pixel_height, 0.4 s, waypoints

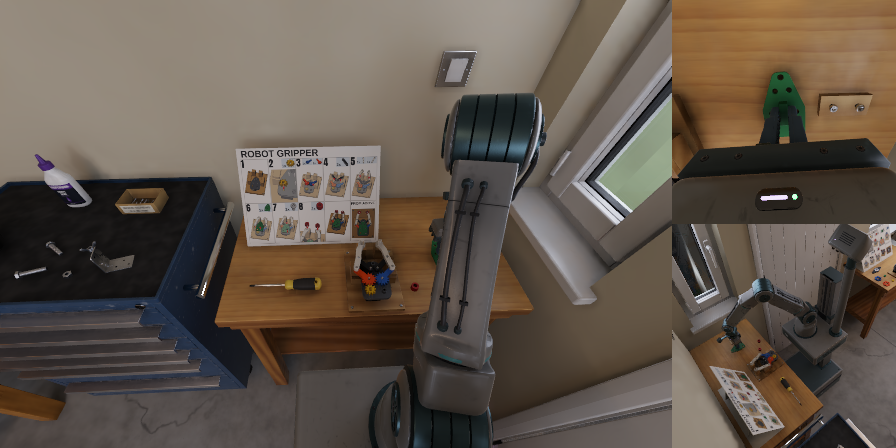R 325 653 504, 0 100 0, 99 0 11, 11. Base. Camera 682, 0 73 68, 100 0 0

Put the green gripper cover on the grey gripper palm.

R435240099500501500490 B500500500
